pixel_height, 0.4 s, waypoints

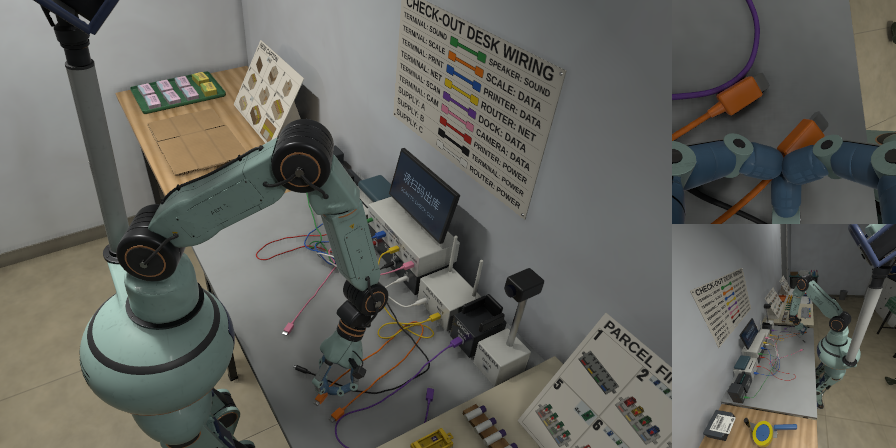R -23 1071 719, -34 86 -37, -93 -25 26, 2, tips 0 -10 132, 7 4 129, -7 6 133. Base. Camera 1112, 0 63 77, 100 0 0

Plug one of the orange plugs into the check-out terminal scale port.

R323380065500510491498t500505497i500500500m506495495
